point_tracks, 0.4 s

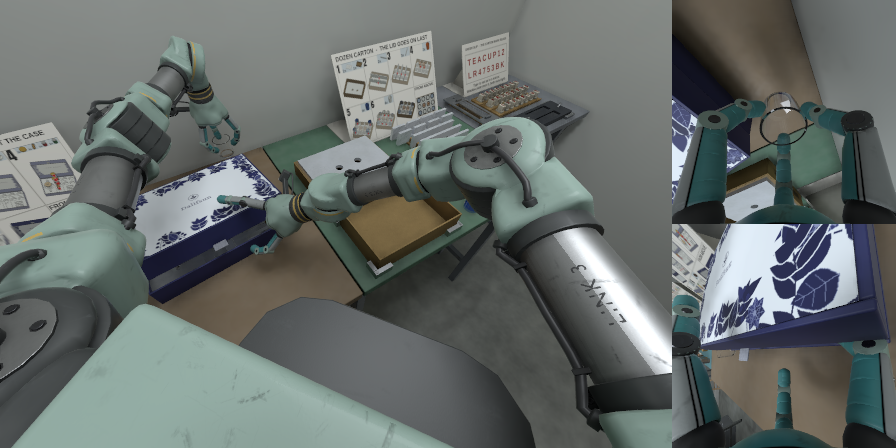R -194 6 632, -79 24 57, 58 59 56, 116, tips 0 -99 138, 40 28 147, -44 26 147. L -341 -247 791, -4 48 88, -59 -72 36, 45, tips 0 30 146, 28 -16 146, -26 -15 146. Base. Head 22 52. Camera 601, 0 -61 -80
0: (288.2, 212.5, 0.563)
1: (231.1, 207.8, 0.594)
2: (274.2, 241.2, 0.670)
3: (0.000, -0.099, 0.138)
4: (0.040, 0.028, 0.147)
5: (-0.044, 0.026, 0.147)
10: (205.7, 105.8, 0.685)
11: (216.7, 134.1, 0.802)
12: (226.0, 147.3, 0.779)
13: (0.000, 0.030, 0.146)
14: (0.028, -0.016, 0.146)
15: (-0.026, -0.015, 0.146)
base: (0.000, 0.000, 0.000)
head: (0.380, 0.915)

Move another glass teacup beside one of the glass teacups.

0: (288.3, 212.3, 0.563)
1: (231.1, 207.8, 0.594)
2: (274.3, 241.1, 0.670)
4: (0.040, 0.028, 0.146)
10: (180.9, 85.7, 0.595)
11: (198.4, 122.6, 0.709)
12: (206.1, 133.7, 0.691)
13: (0.000, 0.023, 0.144)
14: (0.017, -0.011, 0.142)
15: (-0.016, -0.010, 0.143)
head: (0.382, 0.914)
